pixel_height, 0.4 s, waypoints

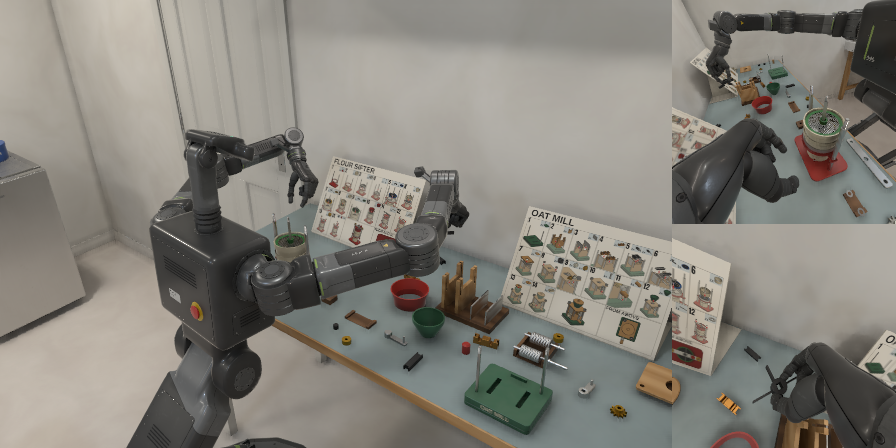R 273 787 1464, -27 96 11, 74 13 66, 11, tips 16 28 124, 15 64 125, 7 45 62, -10 43 56, -22 42 50. L -175 762 1663, -31 88 -36, -75 1 66, 23, tips 15 -20 125, 15 -73 126, 7 -44 74, -10 -40 66, -21 -39 60. Base. Camera 991, -3 46 89, 100 6 0

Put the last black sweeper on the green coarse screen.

R441229201500500500489t501509498i502490497m500500501r500500500l501499501 L299200227501500500501t500500500i500501500m500499499r500501500l500500500 B488500500
